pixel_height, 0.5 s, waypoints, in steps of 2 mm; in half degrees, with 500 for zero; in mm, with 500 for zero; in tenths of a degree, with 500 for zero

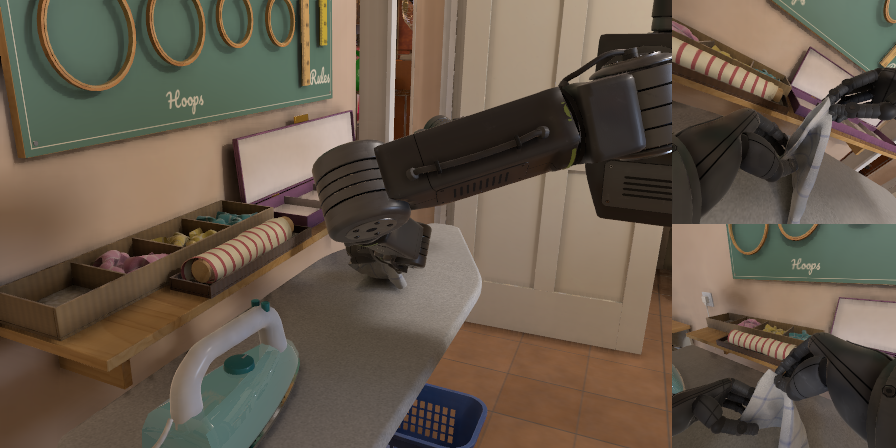R 61 289 1086, -36 74 -56, -92 -20 34, 0, tips 14 38 102, 16 50 105, 3 49 105, -10 44 102, -24 45 92. L 66 365 1050, 27 37 89, 96 -5 -27, 13, tips 13 -27 104, 17 -52 105, 4 -52 105, -11 -51 102, -23 -53 92. Base. Camera 1366, 0 30 95, 100 0 0

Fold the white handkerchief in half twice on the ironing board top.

Rt501513494i500489496m501496498r500500500l500500500 L370239500500500500505t500503500i500499500m500498500r500497500l500496500
